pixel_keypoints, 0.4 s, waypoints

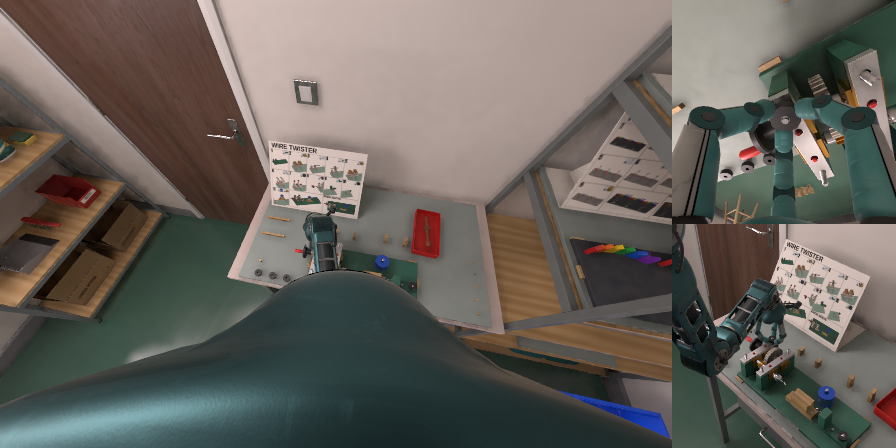R -67 68 880, 0 50 87, 37 81 -46, 22, tips 0 -18 151, 18 10 151, -16 10 152. Base. Camera 919, 0 -50 -87

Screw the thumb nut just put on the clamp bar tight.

R480502498480516501484533495t500495501i504502501m496503500 B500500500
